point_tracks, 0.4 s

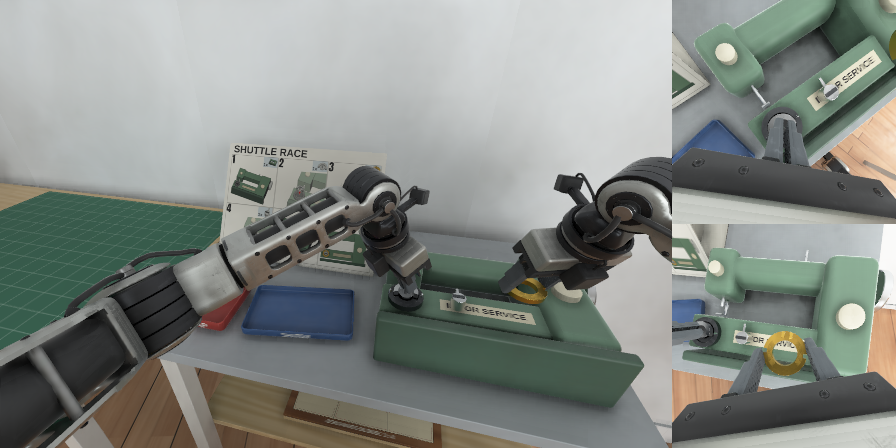R 293 89 480, -5 56 82, 99 -6 10, 56. L 124 102 545, 37 68 63, 48 44 -76, 5. Camera 498, 0 -87 -50
0: (581.1, 240.7, 0.381)
1: (503.0, 283.3, 0.476)
2: (549.2, 279.3, 0.484)
10: (387.9, 236.7, 0.470)
11: (411.0, 286.2, 0.536)
12: (401.8, 277.9, 0.554)

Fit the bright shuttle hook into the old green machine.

0: (581.2, 240.6, 0.381)
1: (506.1, 282.9, 0.476)
2: (546.2, 279.5, 0.483)
10: (387.6, 240.1, 0.472)
11: (409.8, 288.1, 0.540)
12: (402.3, 281.4, 0.555)
